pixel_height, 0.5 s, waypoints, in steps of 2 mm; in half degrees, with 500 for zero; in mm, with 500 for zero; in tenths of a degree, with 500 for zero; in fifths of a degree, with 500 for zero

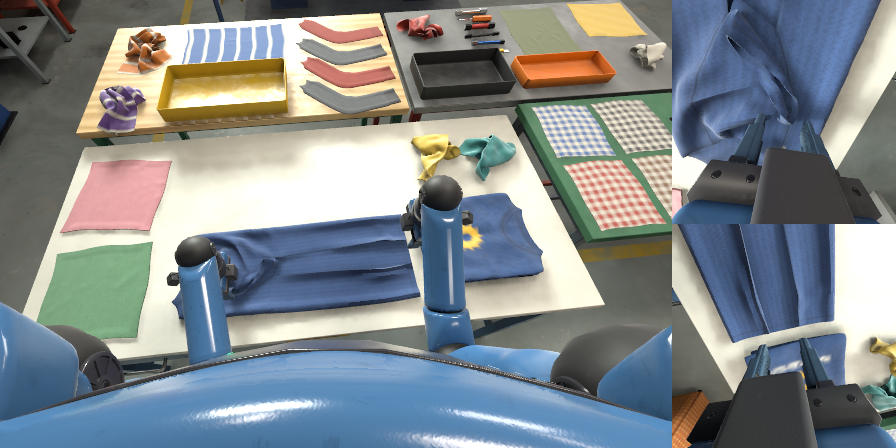R 196 709 347, -1 99 10, -10 -10 99, 44. L -292 811 245, 0 100 0, 11 0 -99, 50. Base. Head 0 62. Camera 1666, 0 88 47, 100 0 0

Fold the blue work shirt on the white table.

R411234479 L231287414501500499488 B500500500
